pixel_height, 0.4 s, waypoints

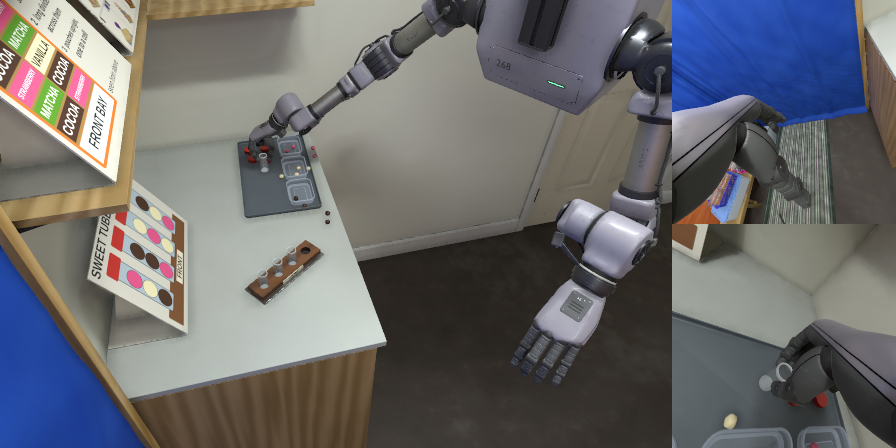R -251 970 1332, -1 100 0, -99 -1 16, 20, tips 15 28 124, 22 63 125, 5 63 125, -11 40 60, -27 37 54. L 354 726 449, 0 100 0, 72 0 69, 96, tips 15 12 123, 26 -105 124, 5 -106 125, -16 -106 122, -40 -102 103. Base. Camera 1040, 0 70 72, 100 0 0

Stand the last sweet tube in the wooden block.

R262152089500500500485t501512497i499493498m500494498r500501496l500501497 B500500500
